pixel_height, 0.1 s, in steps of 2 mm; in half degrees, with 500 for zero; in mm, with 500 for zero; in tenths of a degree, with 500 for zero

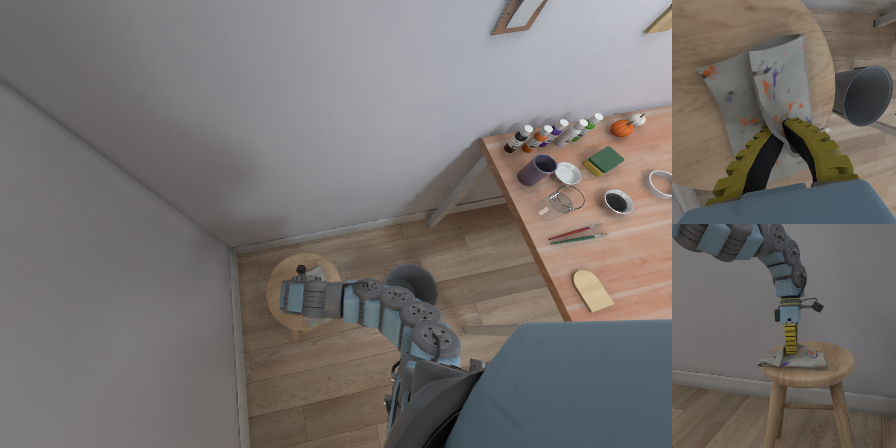R -68 1001 113, 25 96 12, 88 -28 39, 1. Base. Camera 1481, 0 93 36, 100 0 0

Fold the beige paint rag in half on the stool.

R313295237507498481500 B500500500
